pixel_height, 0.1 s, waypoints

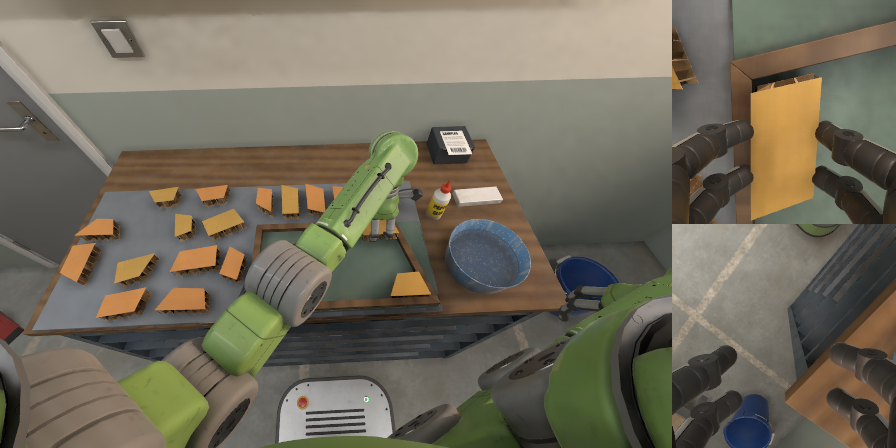R 516 595 149, 0 100 0, -69 0 72, 64, tips 18 -40 147, 18 40 147, -18 40 147, -18 -40 146. L 107 626 411, 0 100 0, 7 0 -100, 41, tips 18 28 146, 18 -29 146, -18 -30 146, -18 29 147. Base. Head -3 56. Camera 703, 0 83 56, 100 0 0

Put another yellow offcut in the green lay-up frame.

R588324109500499500499t500500500i500500500m500500500r500500499 L376228059500499500485t500491498i500514496m500514497r500486496 B500500500 E504498
